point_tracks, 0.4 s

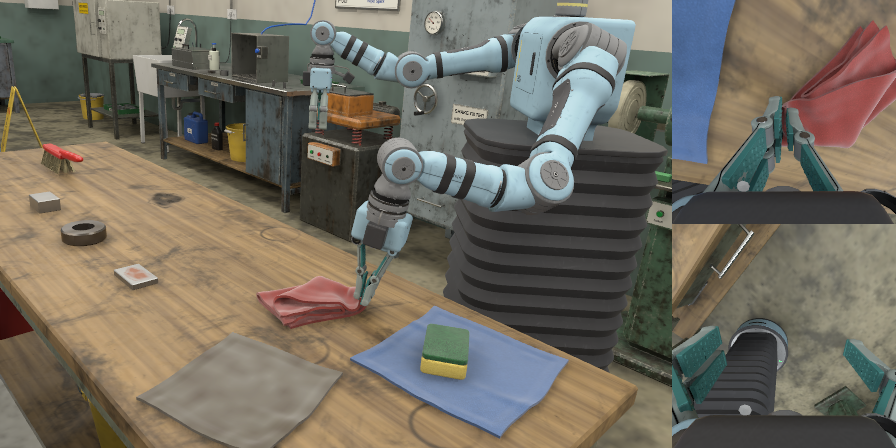R -44 -264 1537, -5 94 34, 4 -34 94, 120. L 48 112 976, -21 90 38, -92 -32 23, 4. Camera 484, 5 -94 -34
0: (320.4, 77.1, 1.497)
1: (316.5, 128.4, 1.472)
2: (320.1, 119.0, 1.603)
10: (381.0, 225.3, 0.930)
11: (357.2, 287.0, 0.978)
12: (370.2, 291.7, 0.973)

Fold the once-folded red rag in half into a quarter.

0: (320.5, 77.1, 1.496)
1: (316.7, 128.4, 1.471)
2: (320.2, 119.0, 1.603)
10: (377.7, 222.0, 0.926)
11: (353.9, 284.0, 0.975)
12: (366.6, 289.0, 0.969)
